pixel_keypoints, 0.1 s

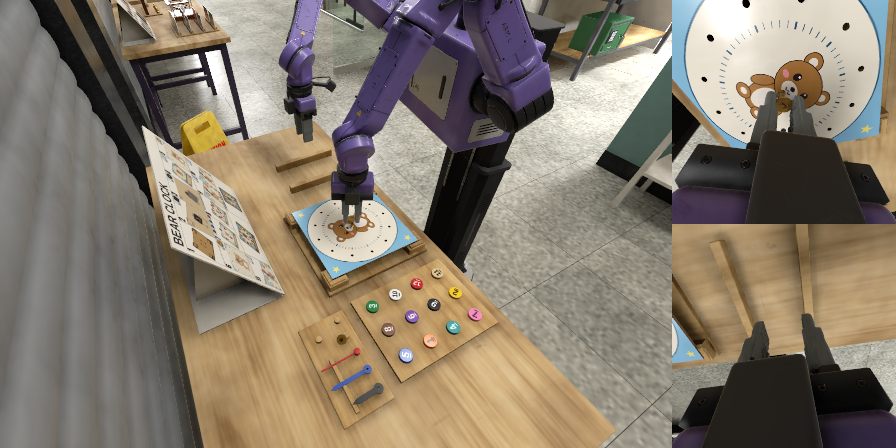R -94 -271 963, 2 69 72, -47 -63 61, 40. L 39 -20 805, 2 69 73, -100 -1 4, 18. Base. Camera 646, -2 -69 -73

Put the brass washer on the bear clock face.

R464306500 L515431504509487503521487504 B500500500
